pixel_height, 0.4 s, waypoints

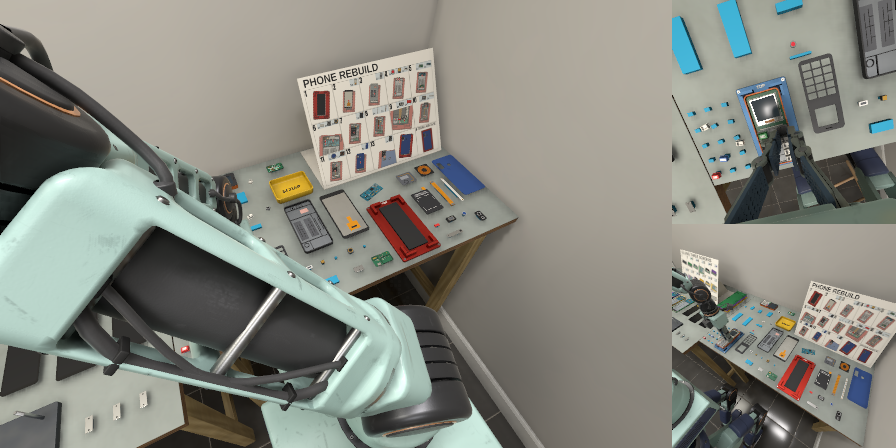R -189 611 307, 0 100 0, 90 0 43, 13. Base. Camera 659, 0 78 62, 100 0 0

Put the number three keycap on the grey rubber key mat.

R247287045500500500496 B500500500
